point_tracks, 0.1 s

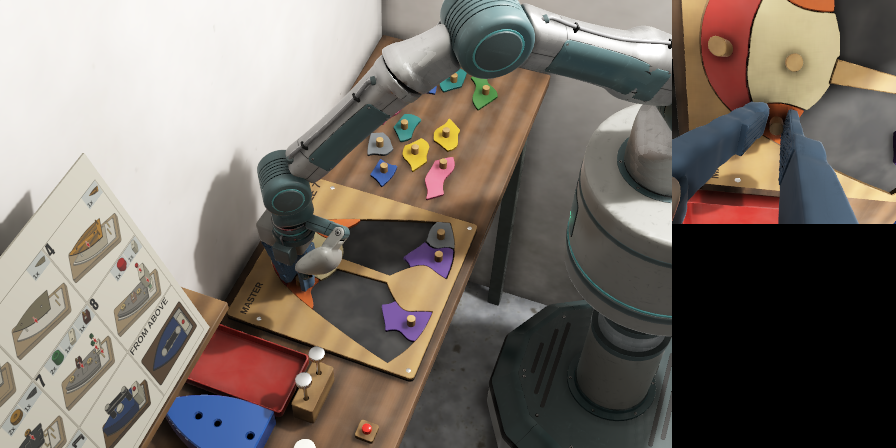R -54 94 1611, 10 63 77, 88 31 -37, 18. Camera 1336, -5 -63 -78
0: (294.2, 234.6, 1.519)
1: (293.8, 274.6, 1.618)
2: (313.1, 282.1, 1.604)

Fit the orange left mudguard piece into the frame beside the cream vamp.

0: (294.2, 233.5, 1.516)
1: (293.7, 273.7, 1.615)
2: (313.0, 281.2, 1.602)
